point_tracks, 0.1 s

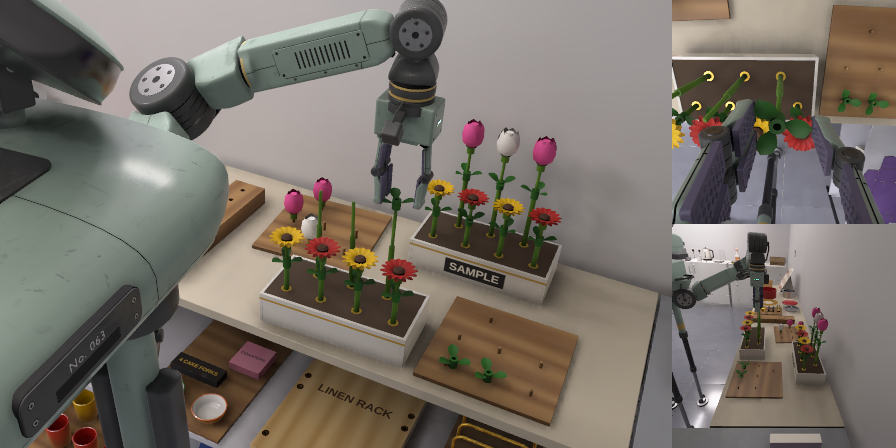R 96 -48 1065, -4 84 55, 91 26 -32, 44. Base. Camera 799, 4 -83 -55
0: (408.4, 115.4, 1.000)
1: (380.2, 185.2, 1.075)
2: (421.0, 195.6, 1.055)
base: (0.000, 0.000, 0.000)

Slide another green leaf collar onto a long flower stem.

0: (408.9, 118.1, 1.003)
1: (381.5, 187.9, 1.077)
2: (419.2, 197.9, 1.059)
